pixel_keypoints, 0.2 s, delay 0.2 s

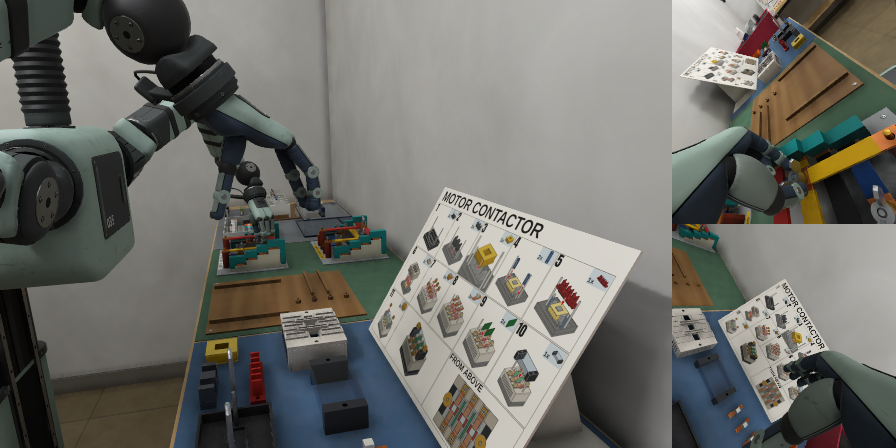R -78 -21 489, 3 97 23, 89 -13 44, 81, tips 13 -10 103, 18 89 104, 3 90 105, -11 90 102. L -207 45 1248, 3 97 22, -53 -17 83, 10, tips 13 -24 104, 13 -55 105, 5 -38 60, -8 -34 55. Base. Camera 394, -4 -97 -23

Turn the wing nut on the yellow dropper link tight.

R419298499380478500469462500 L422461501422523498426526503t500500500i500500500m500500502r500500500 B500500500
